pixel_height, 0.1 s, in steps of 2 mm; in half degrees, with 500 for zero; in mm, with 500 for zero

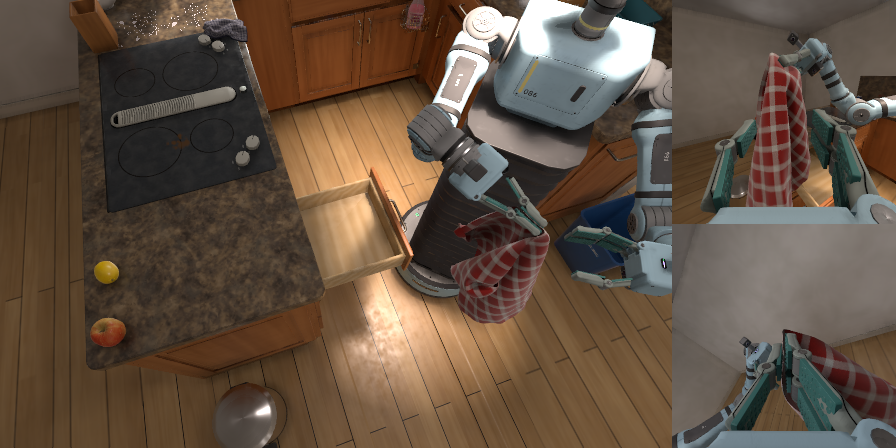R 321 536 267, 69 17 -70, -62 63 -46, 2. L 441 618 240, -98 0 21, 21 0 98, 70. Camera 1970, 0 90 44, 100 0 0

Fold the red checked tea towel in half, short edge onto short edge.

R530209717500494500498 L578245680500508500500
